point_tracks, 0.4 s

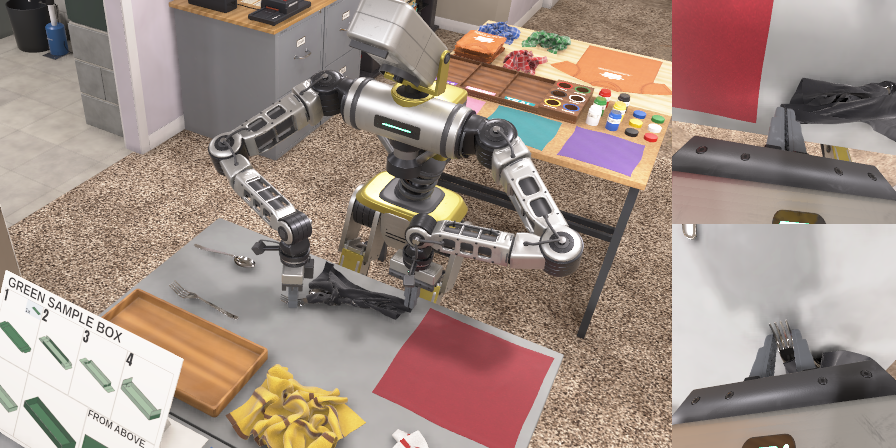R -100 176 1631, -5 80 60, 2 -60 80, 23. L 176 182 1623, -5 80 60, -86 -34 39, 2. Base. Camera 1952, 5 -80 -59
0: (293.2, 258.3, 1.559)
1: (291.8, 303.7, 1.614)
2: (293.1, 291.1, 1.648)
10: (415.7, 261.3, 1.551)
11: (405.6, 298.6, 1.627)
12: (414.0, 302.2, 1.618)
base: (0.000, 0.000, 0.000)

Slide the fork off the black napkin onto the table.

0: (288.3, 257.9, 1.559)
1: (287.4, 299.9, 1.623)
2: (288.1, 294.1, 1.639)
10: (415.7, 261.3, 1.551)
11: (405.3, 298.5, 1.627)
12: (414.5, 302.4, 1.618)
